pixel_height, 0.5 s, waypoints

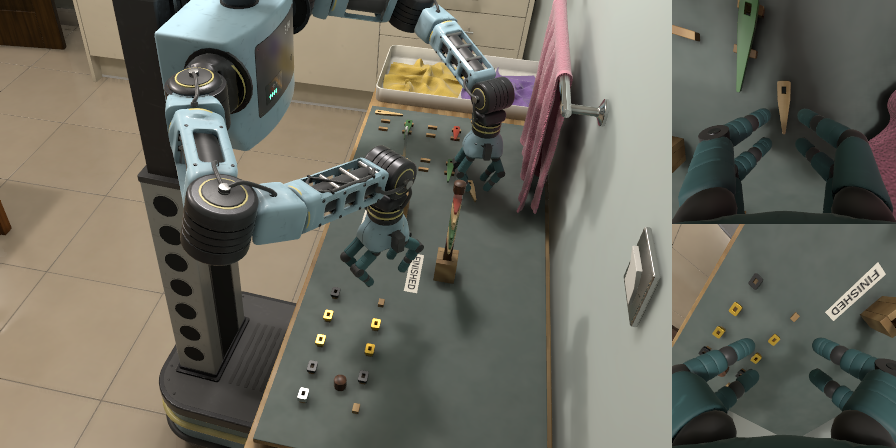R 92 850 841, 0 100 0, 87 0 50, 53, tips 19 -35 117, 19 34 117, -19 34 117, -19 -34 117. L 330 922 1203, 0 100 0, 100 0 4, 27, tips 19 22 131, 19 -21 131, -19 -21 131, -19 21 131. Base. Camera 976, 1 66 75, 100 -2 0

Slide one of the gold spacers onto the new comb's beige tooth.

R376306084500571500504t500498501i500502501m500502501r500498501 L475180054500500500499t500500500i500500500m500500500r500500500 B500500500
